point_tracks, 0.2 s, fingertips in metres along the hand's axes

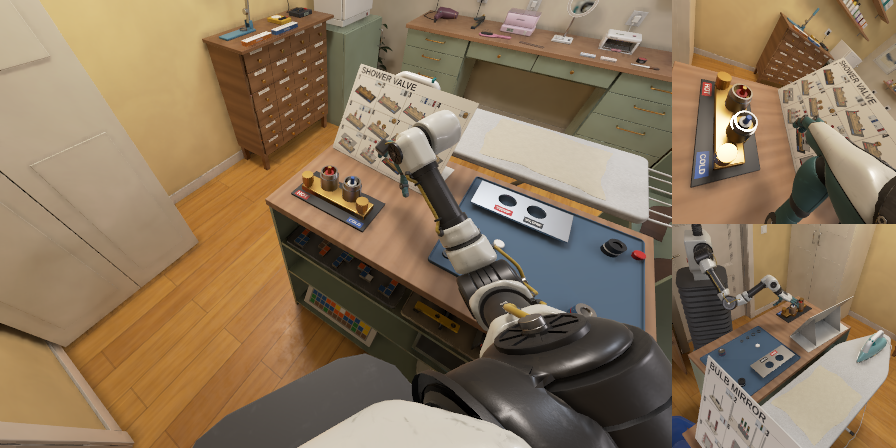R 154 -128 746, 0 63 77, -26 -75 61, 96, tips 15 -36 106, 21 130 107, 4 131 108, -12 130 105, -31 125 83. Base. Head -25 50. Camera 643, 0 -63 -77
0: (399.5, 137.4, 0.653)
1: (399.9, 190.3, 0.711)
2: (383.5, 162.9, 0.781)
3 thumb: (0.015, -0.036, 0.106)
4 index: (0.021, 0.130, 0.107)
5 middle: (0.004, 0.131, 0.108)
6 ring: (-0.012, 0.130, 0.105)
7 little: (-0.031, 0.125, 0.083)
base: (0.000, 0.000, 0.000)
head: (-0.436, 0.873)

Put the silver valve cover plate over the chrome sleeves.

0: (399.4, 137.5, 0.652)
1: (399.8, 190.4, 0.709)
2: (383.3, 163.0, 0.780)
4 index: (0.021, 0.130, 0.108)
5 middle: (0.004, 0.130, 0.108)
7 little: (-0.030, 0.125, 0.084)
base: (0.010, -0.018, -0.111)
head: (-0.435, 0.873)
